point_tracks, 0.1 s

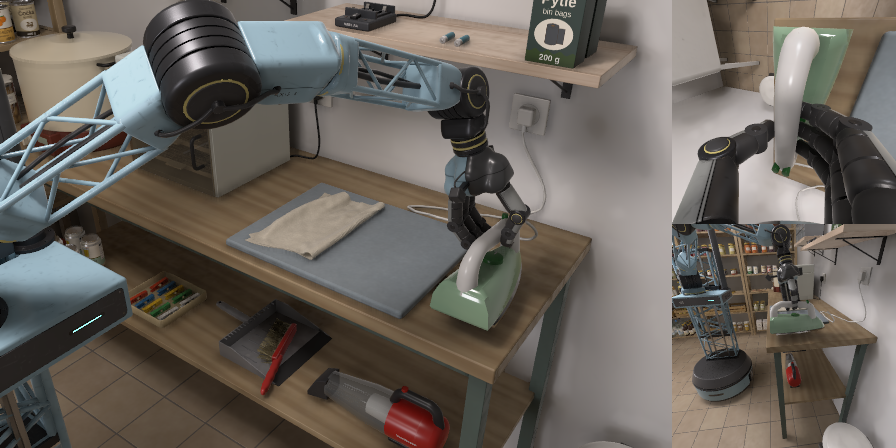R 289 22 1170, 33 85 41, -77 0 64, 21, tips 0 -21 175, 30 19 178, 0 23 178, -30 26 178. Camera 1631, 0 -87 -50
0: (478.3, 177.0, 1.122)
1: (504.9, 235.4, 1.157)
2: (484.1, 235.1, 1.183)
3: (0.000, -0.021, 0.175)
4: (0.030, 0.019, 0.178)
5: (0.000, 0.023, 0.178)
6: (-0.030, 0.026, 0.178)

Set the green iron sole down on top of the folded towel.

0: (465.9, 151.4, 1.116)
1: (489.3, 210.9, 1.157)
2: (476.1, 211.0, 1.173)
3: (0.000, -0.004, 0.168)
4: (0.030, 0.010, 0.175)
5: (0.000, 0.010, 0.174)
6: (-0.030, 0.013, 0.175)
